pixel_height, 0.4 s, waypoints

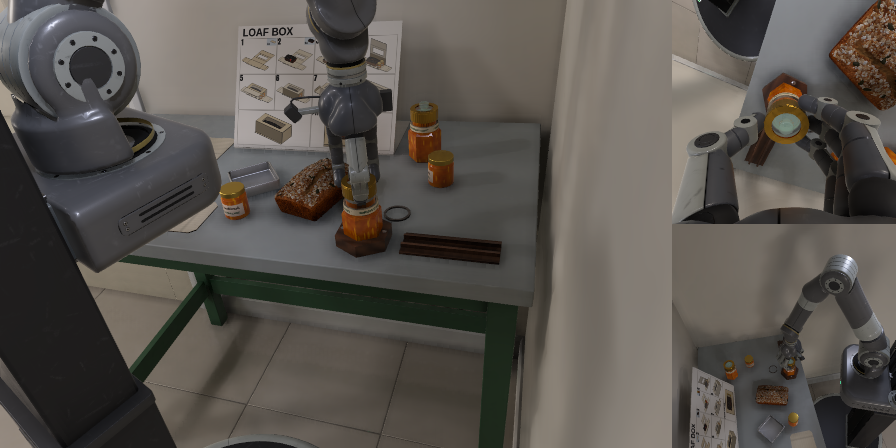R -12 442 779, 0 100 0, -5 0 100, 53, tips 0 -36 176, 30 26 177, 0 40 178, -30 28 177. Base. Camera 568, -6 56 83, 99 11 0

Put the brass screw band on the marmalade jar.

R357179126500602500485t500513497i500499500m500482496r500498499
